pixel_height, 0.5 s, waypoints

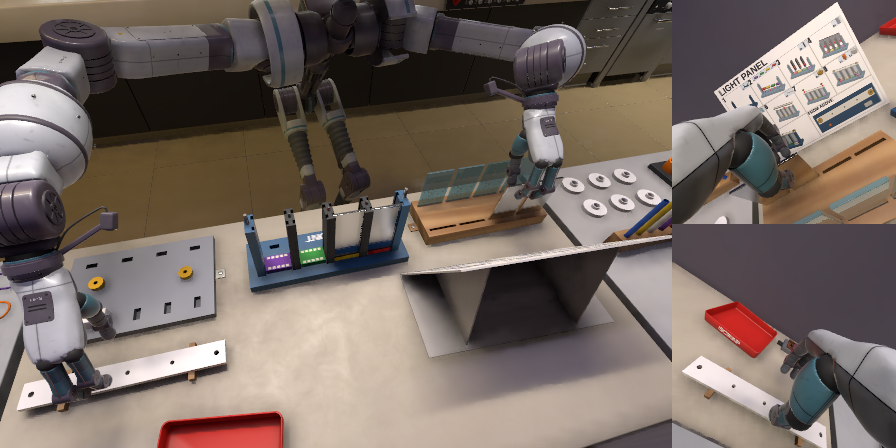R -368 568 181, 1 100 -3, 23 -3 -97, 59, tips 22 19 153, 30 98 155, 5 98 154. L 431 541 561, 1 100 -4, -24 4 97, 23, tips 21 -36 153, 30 -79 155, 6 -79 155. Camera 669, 2 78 63, 100 -2 0

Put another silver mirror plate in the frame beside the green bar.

R101354101500500500501t500500500 L517184129500500500489t500494500i500507500m500507500
